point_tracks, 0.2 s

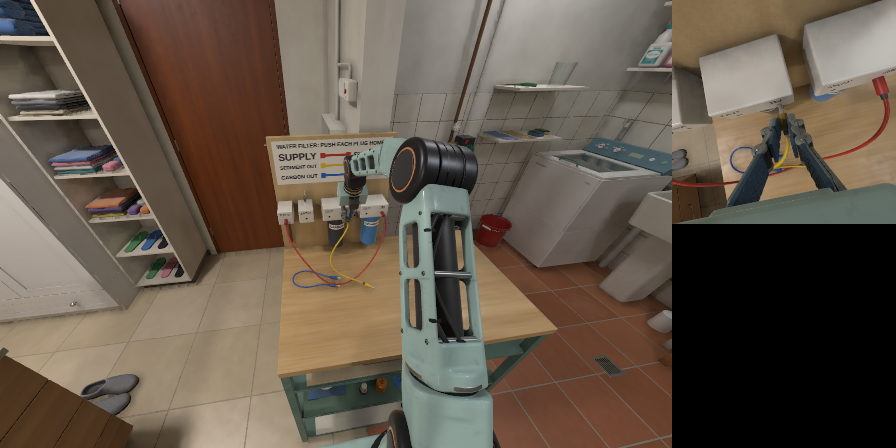R 46 -27 892, -5 51 86, 99 -9 11, 14. Base. Head -9 35. Camera 743, 0 -81 -58
0: (350.0, 198.1, 0.789)
1: (342.5, 216.6, 0.890)
2: (350.8, 215.9, 0.894)
base: (0.000, 0.000, 0.000)
head: (-0.151, 0.620)

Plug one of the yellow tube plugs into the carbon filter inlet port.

0: (349.8, 197.7, 0.787)
1: (343.9, 216.2, 0.889)
2: (348.9, 215.7, 0.891)
head: (-0.151, 0.618)
